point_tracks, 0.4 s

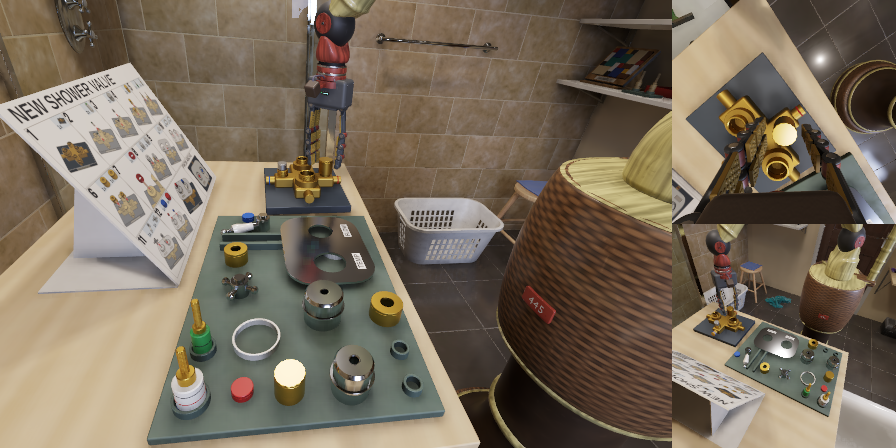R -24 -161 816, -8 85 51, 91 27 -31, 51. Camera 372, 8 -86 -51
0: (328.2, 104.9, 0.754)
1: (311.8, 153.4, 0.827)
2: (338.3, 159.4, 0.805)

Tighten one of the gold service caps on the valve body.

0: (328.6, 105.0, 0.755)
1: (310.5, 155.7, 0.812)
2: (339.7, 157.1, 0.820)
